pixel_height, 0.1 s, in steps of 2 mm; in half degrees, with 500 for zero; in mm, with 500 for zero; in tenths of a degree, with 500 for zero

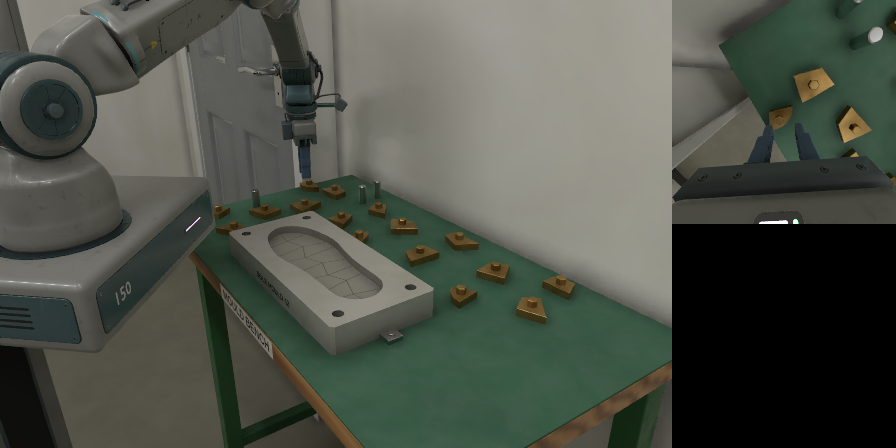R -86 401 1222, 0 100 0, 18 0 -98, 30. Base. Camera 1231, -2 40 92, 100 4 0

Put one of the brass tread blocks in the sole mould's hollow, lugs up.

R305169415500499500500
